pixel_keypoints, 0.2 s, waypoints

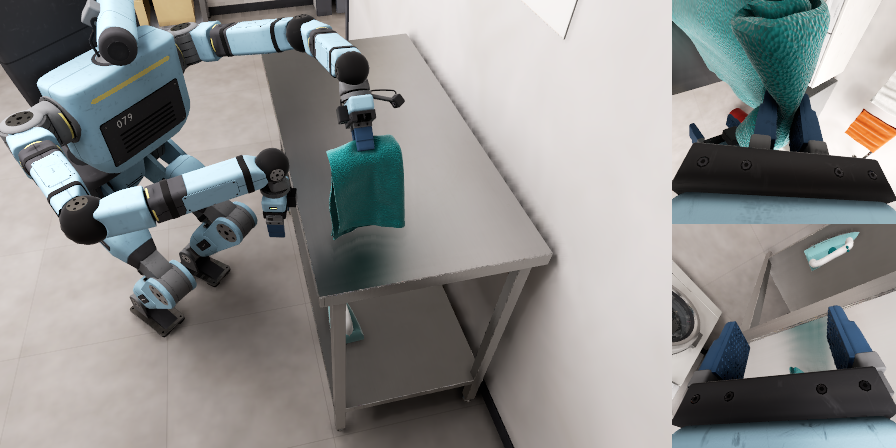R -140 -12 1244, 1 68 73, 5 -73 68, 80. L 63 -175 1131, 16 99 3, 15 1 -99, 16. Camera 1887, -1 -68 -73

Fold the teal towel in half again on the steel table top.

R438438500 L519303500528381503525383497
